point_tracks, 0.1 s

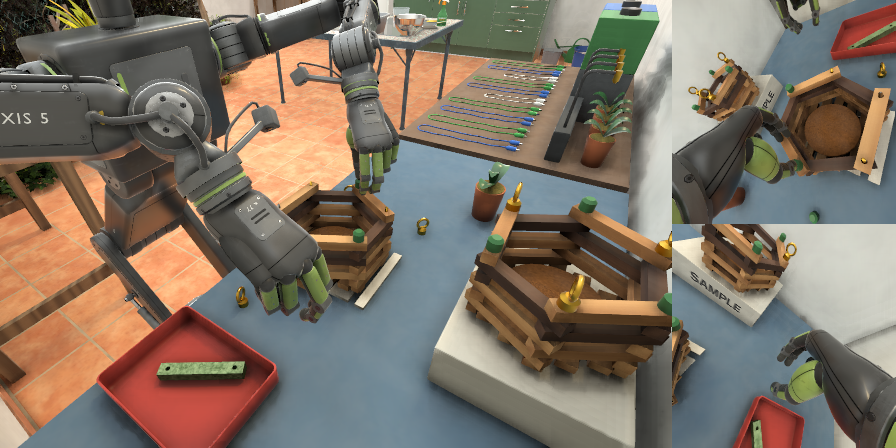R -51 85 412, 3 79 62, 83 32 -45, 33, tips 15 23 125, 24 71 125, 7 71 125, -10 40 66, -21 39 60. L 49 -80 646, 2 78 63, -28 -60 75, 37, tips 12 -20 124, 24 -71 125, 7 -72 125, -10 -40 66, -21 -39 60. Base. Camera 482, -3 -78 -62
0: (278.8, 213.7, 0.338)
1: (274.4, 286.8, 0.424)
2: (310.0, 305.9, 0.400)
3: (0.015, 0.023, 0.125)
4: (0.024, 0.071, 0.125)
5: (0.007, 0.071, 0.125)
6: (-0.010, 0.040, 0.066)
7: (-0.021, 0.039, 0.060)
10: (364.1, 116.1, 0.571)
11: (356.9, 171.9, 0.667)
12: (367.4, 187.5, 0.625)
13: (0.012, -0.020, 0.124)
14: (0.024, -0.071, 0.125)
15: (0.007, -0.072, 0.125)
16: (-0.010, -0.040, 0.066)
17: (-0.021, -0.039, 0.060)
base: (0.000, 0.000, 0.000)

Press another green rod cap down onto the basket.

0: (279.9, 214.5, 0.337)
1: (275.1, 287.4, 0.424)
2: (310.8, 306.5, 0.400)
3: (0.015, 0.022, 0.124)
10: (364.5, 116.5, 0.572)
11: (357.5, 172.9, 0.667)
12: (367.2, 187.2, 0.628)
13: (0.016, -0.025, 0.124)
16: (-0.010, -0.040, 0.065)
